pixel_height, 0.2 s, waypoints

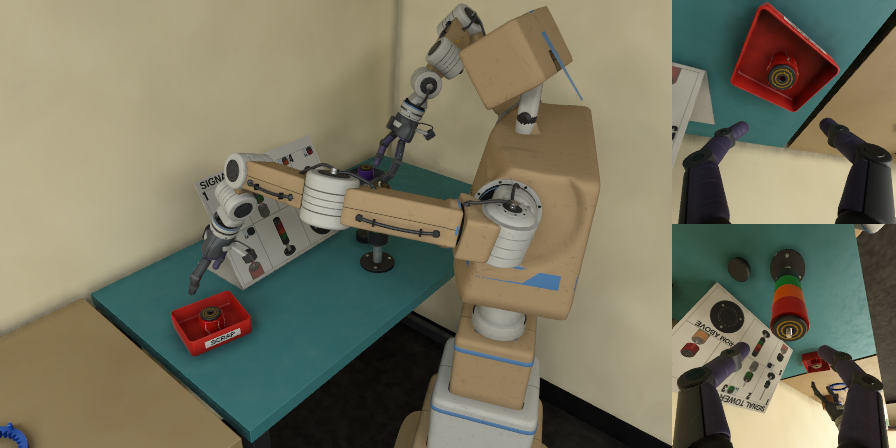R 110 588 1262, -42 91 -9, 19 0 -98, 77, tips 0 -47 146, 0 47 147. L -298 716 987, -41 90 15, -34 0 -94, 80, tips 0 49 146, 0 -48 146. Base. Camera 871, -1 51 86, 100 1 0

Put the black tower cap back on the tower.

R377161288502477495501t500500500i500500500 L204275154500500500501t500500500i500500500 B500500500
